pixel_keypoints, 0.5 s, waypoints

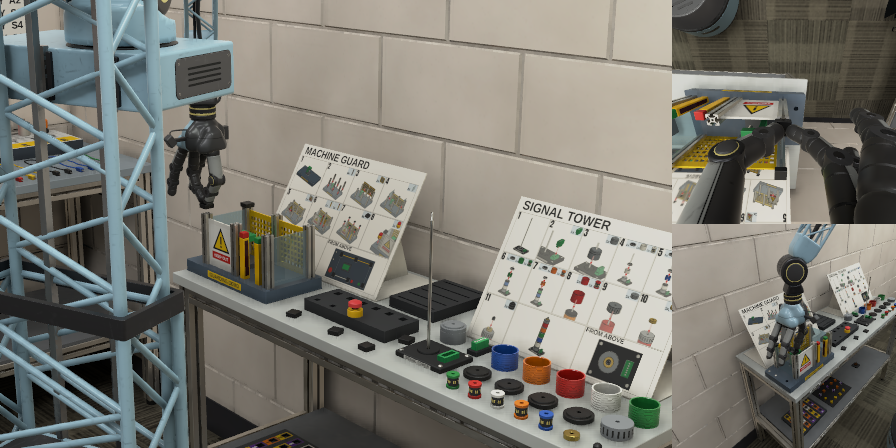R -300 -69 2445, -1 96 29, -64 -23 73, 1, tips 0 -12 176, 30 94 177, 0 13 179, -30 98 175. Camera 802, 0 -96 -28

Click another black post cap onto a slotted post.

R368389502371466503368464501t500524487i500501500m500463477r500500500
